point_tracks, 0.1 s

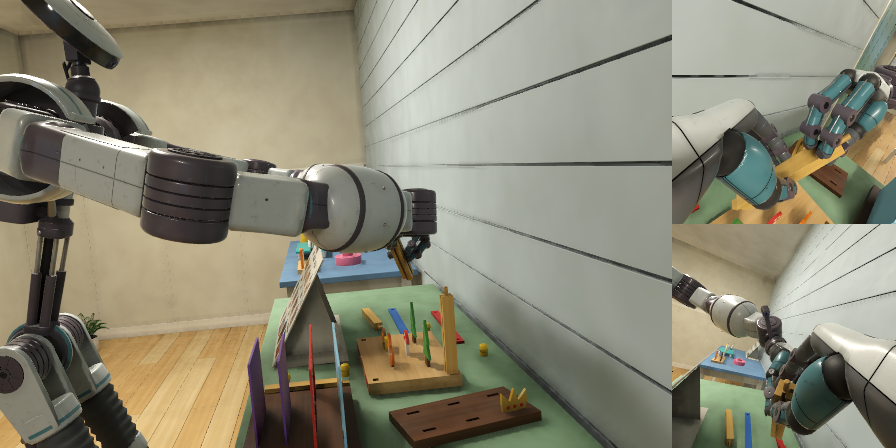R 130 28 1237, -8 63 77, 19 -75 63, 19, tips 21 37 153, 30 77 155, 5 76 155. L 157 65 1292, -22 77 -60, -91 7 42, 20, tips 21 -37 154, 29 -77 155, 6 -77 154. Base. Camera 1252, -9 -99 -11
0: (400.2, 200.7, 1.144)
1: (390.2, 241.4, 1.225)
2: (392.3, 228.6, 1.249)
3: (0.021, 0.037, 0.153)
4: (0.030, 0.077, 0.155)
5: (0.005, 0.076, 0.155)
10: (406.9, 212.4, 1.364)
11: (392.0, 250.2, 1.300)
12: (407.8, 249.5, 1.284)
13: (0.021, -0.037, 0.154)
14: (0.029, -0.077, 0.155)
15: (0.006, -0.077, 0.154)
base: (0.000, 0.000, 0.000)

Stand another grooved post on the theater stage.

0: (400.2, 200.6, 1.144)
1: (390.6, 238.8, 1.230)
2: (391.9, 231.0, 1.245)
3: (0.023, 0.053, 0.148)
4: (0.030, 0.066, 0.152)
5: (0.006, 0.071, 0.152)
10: (407.0, 212.3, 1.364)
11: (391.9, 250.1, 1.301)
12: (408.2, 249.4, 1.284)
14: (0.029, -0.078, 0.155)
15: (0.006, -0.078, 0.154)
